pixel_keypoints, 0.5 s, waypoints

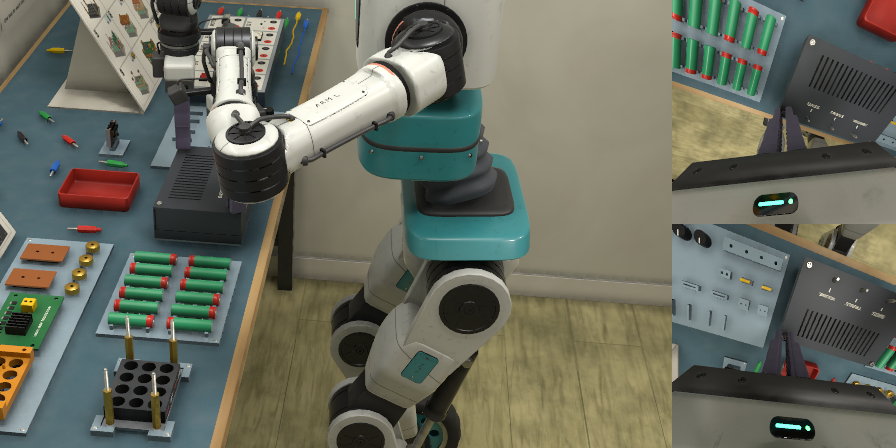R -263 -145 1926, -4 85 52, 9 53 -85, 8. L -157 -35 1757, -3 85 53, -41 -49 77, 8. Base. Camera 984, 4 -85 -53

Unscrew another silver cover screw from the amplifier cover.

R345277500343371495352374505 L399364500393465494406466506 B500500500
